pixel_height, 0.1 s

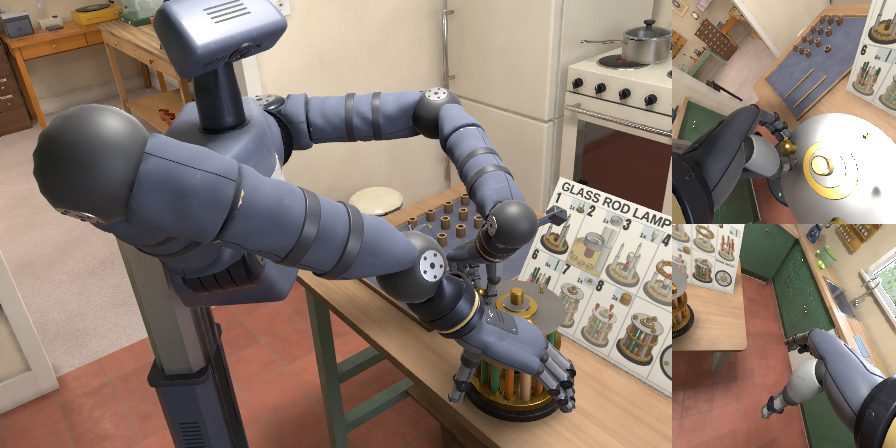R 142 552 541, 0 100 0, 100 0 -3, 96, tips 15 -12 123, 21 106 124, 4 106 125, -13 107 122, -28 104 102. L 187 686 919, 0 100 0, 39 0 -92, 29, tips 15 -24 125, 24 -69 125, 7 -69 126, -10 -40 66, -21 -39 59. Base. Camera 892, -5 49 87, 99 11 0

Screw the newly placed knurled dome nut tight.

R506390340 L479290206500500500490t500494500i500505500m499506500r500500500l500500500 B500500500
